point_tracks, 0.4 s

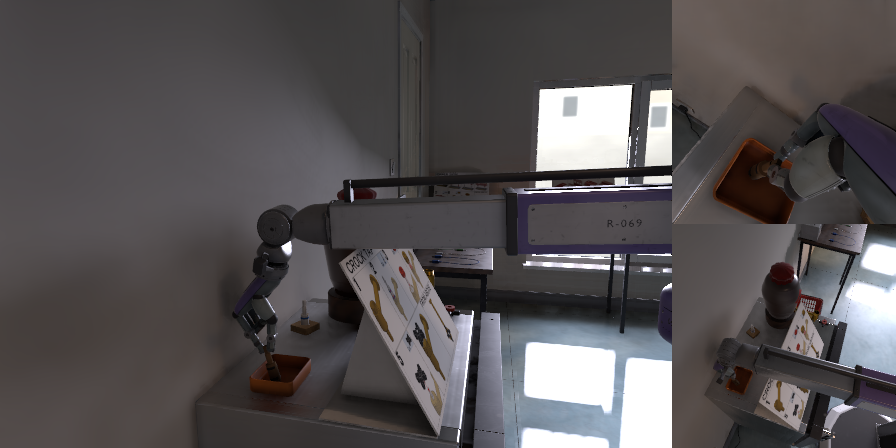R -131 227 908, 35 93 2, -86 32 39, 0, tips 17 38 122, 19 56 121, 7 32 70, -8 29 64, -17 31 56. Base. Camera 1324, -2 -99 -16
0: (241.7, 284.7, 0.905)
1: (269.1, 343.4, 0.904)
2: (260.4, 345.8, 0.911)
3: (0.017, 0.038, 0.122)
4: (0.019, 0.056, 0.121)
5: (0.007, 0.032, 0.070)
6: (-0.008, 0.029, 0.064)
7: (-0.017, 0.031, 0.056)
base: (0.000, 0.000, 0.000)

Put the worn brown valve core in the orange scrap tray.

0: (246.4, 284.6, 0.900)
1: (273.9, 343.6, 0.899)
2: (265.2, 346.0, 0.907)
3: (0.018, 0.034, 0.122)
4: (0.018, 0.059, 0.122)
5: (0.007, 0.032, 0.071)
6: (-0.009, 0.029, 0.064)
7: (-0.017, 0.031, 0.057)
